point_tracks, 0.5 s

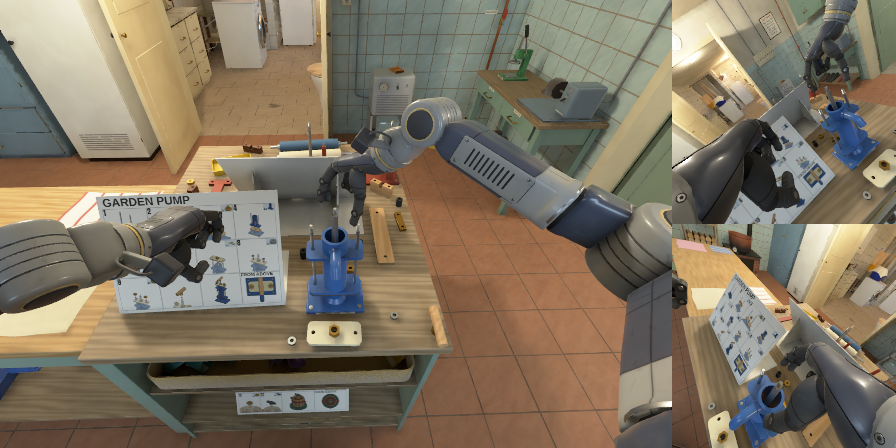R 6 -34 610, -24 83 51, -62 -53 57, 75, tips 15 2 125, 24 92 126, 6 92 126, -10 40 66, -21 39 60. L -203 50 512, 17 52 84, -23 85 -48, 20, tips 17 -23 106, 17 -72 108, 6 -43 74, -10 -40 66, -21 -39 60. Base. Head 0 43. Camera 716, 0 -73 -68
0: (354.7, 147.7, 0.550)
1: (354.0, 218.6, 0.583)
2: (323.3, 194.3, 0.638)
3: (0.015, 0.002, 0.125)
4: (0.024, 0.092, 0.126)
5: (0.006, 0.092, 0.126)
6: (-0.010, 0.040, 0.066)
7: (-0.021, 0.039, 0.060)
10: (166.1, 214.2, 0.412)
11: (206.7, 264.7, 0.503)
12: (216.8, 243.0, 0.522)
13: (0.017, -0.023, 0.106)
14: (0.017, -0.072, 0.108)
15: (0.006, -0.043, 0.074)
16: (-0.010, -0.040, 0.066)
17: (-0.021, -0.039, 0.060)
base: (0.000, 0.000, 0.000)
head: (0.001, 0.750)

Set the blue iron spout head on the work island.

0: (352.1, 161.4, 0.573)
1: (351.2, 228.7, 0.607)
2: (322.2, 204.2, 0.661)
5: (0.006, 0.092, 0.125)
10: (166.8, 214.1, 0.411)
11: (207.4, 264.8, 0.502)
12: (217.5, 242.9, 0.521)
13: (0.017, -0.022, 0.106)
14: (0.017, -0.071, 0.108)
